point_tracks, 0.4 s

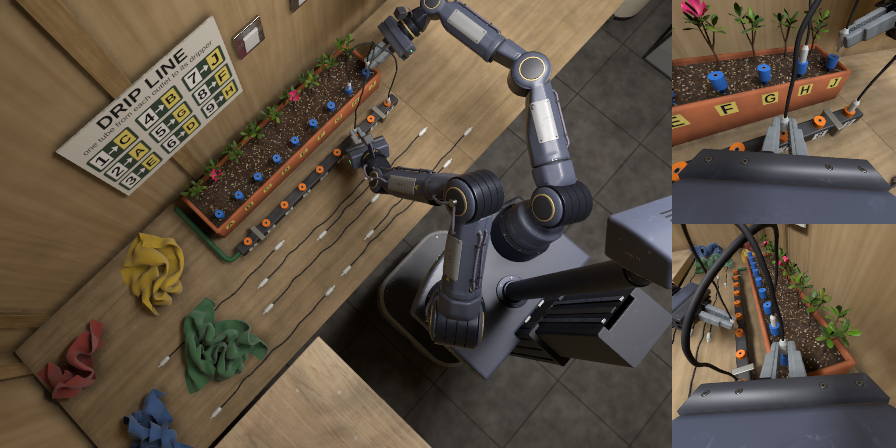R 99 -463 1288, -74 55 39, -53 -83 17, 11. L 58 -264 1310, -32 -69 65, 93 -35 8, 11. Base. Camera 1307, 0 -21 -98
0: (402.9, 31.1, 1.242)
1: (372.5, 65.3, 1.286)
2: (366.7, 57.1, 1.291)
10: (369.9, 156.7, 1.232)
11: (359.6, 130.7, 1.312)
12: (349.9, 134.2, 1.309)
base: (0.000, 0.000, 0.000)

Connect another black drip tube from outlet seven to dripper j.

0: (402.0, 32.3, 1.243)
1: (370.7, 65.1, 1.288)
2: (366.9, 59.7, 1.291)
10: (369.7, 156.8, 1.235)
11: (357.8, 131.5, 1.314)
12: (351.4, 133.8, 1.313)
